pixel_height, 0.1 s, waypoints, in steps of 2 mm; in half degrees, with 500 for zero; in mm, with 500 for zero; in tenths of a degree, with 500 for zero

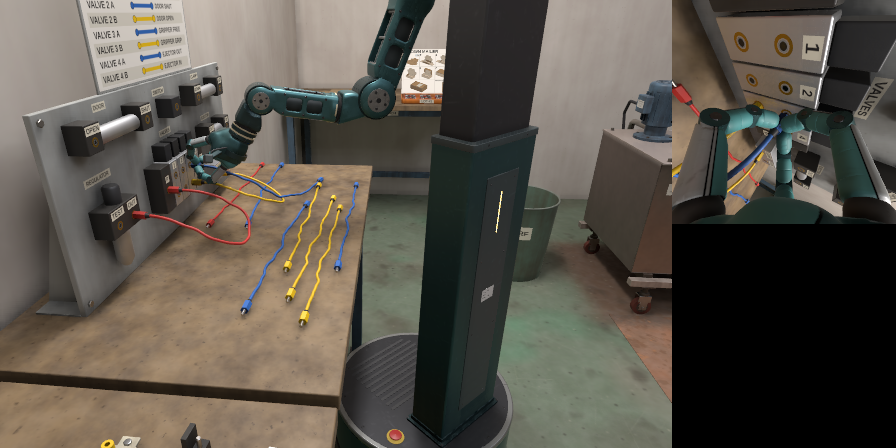R -350 331 1090, -83 45 33, -21 -80 56, 9, tips 0 -16 138, 5 3 137, -15 8 138. Base. Camera 1290, -1 42 91, 100 2 0

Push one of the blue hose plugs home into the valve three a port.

R195163480501500500504t500497500i501500500m498501500 B500500500
